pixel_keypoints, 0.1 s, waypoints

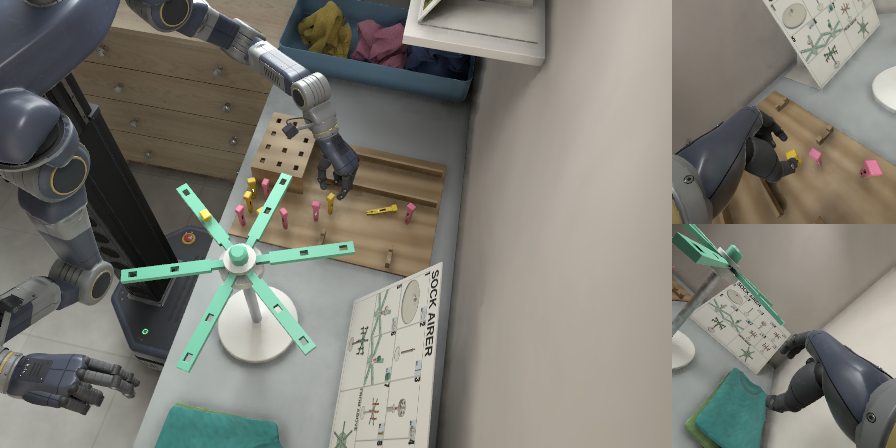R -357 265 812, 54 57 62, 84 -28 -46, 70, tips 15 4 125, 24 89 126, 6 89 125, -10 40 66, -21 39 60. L -9 -80 1212, -18 68 71, -80 -52 29, 18, tips 15 -24 124, 15 -70 125, 7 -44 74, -10 -40 66, -21 -39 60. Base. Camera 1893, 3 -51 -86

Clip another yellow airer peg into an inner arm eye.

R210702501258753502296741500t500499500i500500500m500500500r500500499l499501499 L505392506488443506502457504t500500500i500500500m500500500r500500499l500501500 B501500500
